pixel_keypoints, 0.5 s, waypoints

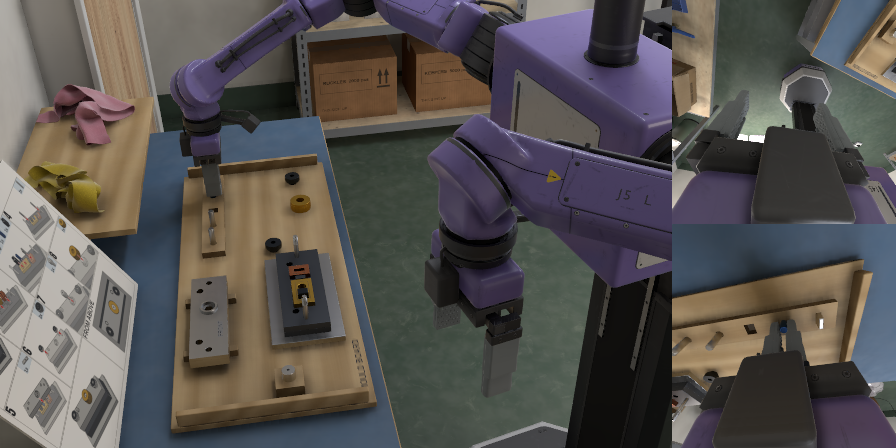R -231 -70 1515, 5 82 57, -13 -56 82, 11. L 135 124 808, 5 82 57, -35 -52 78, 94. Base. Camera 837, -5 -82 -57

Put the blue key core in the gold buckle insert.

R367349495377438498376430492 B500500500
